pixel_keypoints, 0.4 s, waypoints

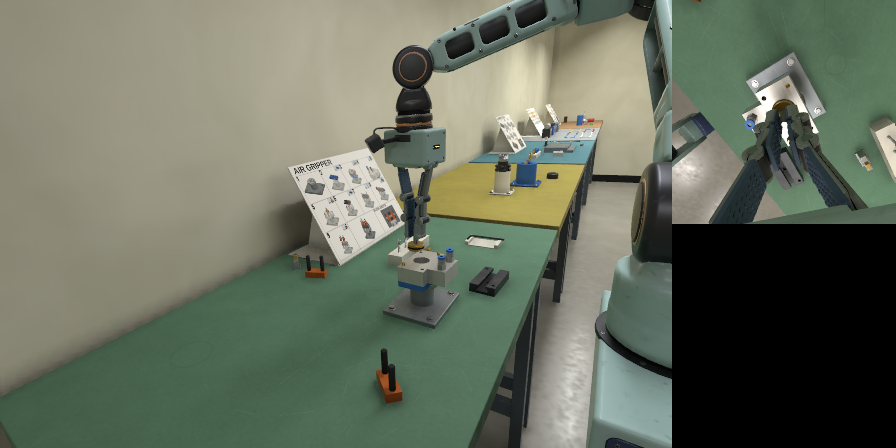R 151 6 690, 8 95 29, -62 -18 76, 9. Base. Camera 400, -8 -95 -30

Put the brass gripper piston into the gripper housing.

R582425523586516528578513518 B500500500
